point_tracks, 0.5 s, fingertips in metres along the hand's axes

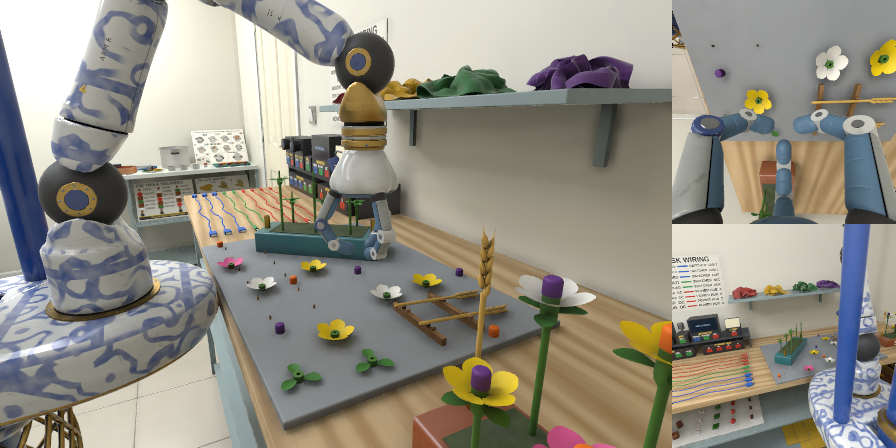R 39 43 555, 1 96 27, 100 1 -8, 25, tips 0 -20 133, 17 10 133, -18 10 133. Base. Camera 323, -3 -96 -28
0: (362.9, 168.9, 0.522)
1: (346.7, 252.6, 0.557)
2: (377.9, 253.1, 0.553)
3 thumb: (0.000, -0.020, 0.133)
4 index: (0.017, 0.010, 0.133)
5 middle: (-0.018, 0.010, 0.133)
base: (0.000, 0.000, 0.000)

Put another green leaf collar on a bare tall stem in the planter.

0: (365.3, 235.3, 0.459)
1: (347.9, 323.8, 0.497)
2: (382.9, 327.9, 0.486)
3 thumb: (0.000, -0.020, 0.132)
4 index: (0.017, 0.010, 0.132)
